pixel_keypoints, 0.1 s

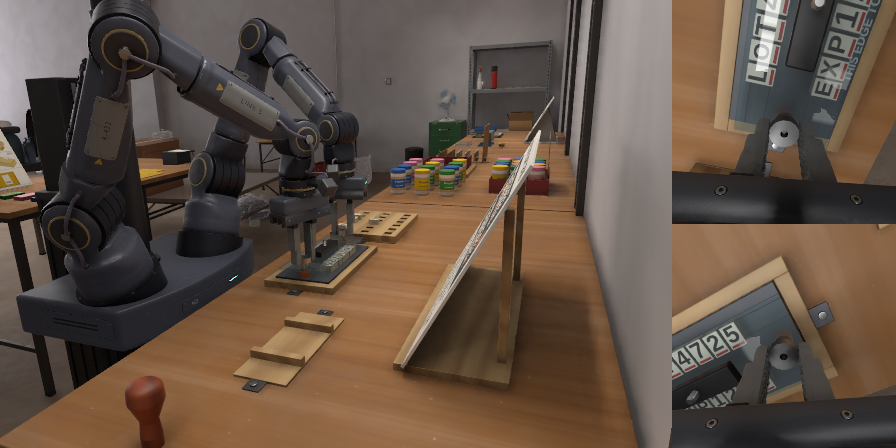R -63 61 950, 4 96 26, -71 22 -67, 25. L 15 11 1124, 4 96 26, -97 -3 26, 25. Base. Camera 361, -4 -96 -26

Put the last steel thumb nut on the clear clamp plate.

R463456499474545488458549510 L503429501500505505511508496 B500500500
